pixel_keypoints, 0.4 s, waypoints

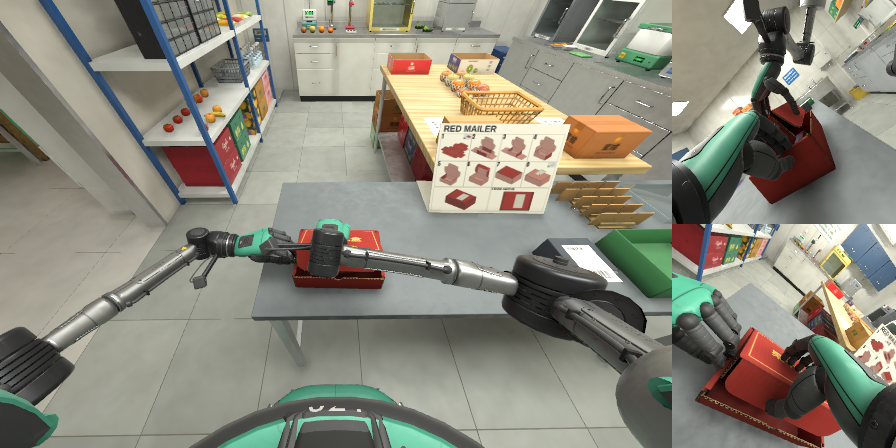R -24 64 573, 1 55 83, 4 -83 55, 66, tips 16 5 124, 21 85 126, 4 85 125, -13 81 122, -28 82 109. L -127 96 603, 70 43 57, -71 45 54, 8, tips 15 -35 125, 21 -58 125, 4 -59 126, -13 -59 122, -27 -61 110. Base. Head -1 45. Camera 587, 0 -67 -74

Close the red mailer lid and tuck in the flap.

R488513511490563529491526505t499507500i500498500m500498500r500499500l500500501 L413530512451557508455553516i500505499m501502499 B500500500
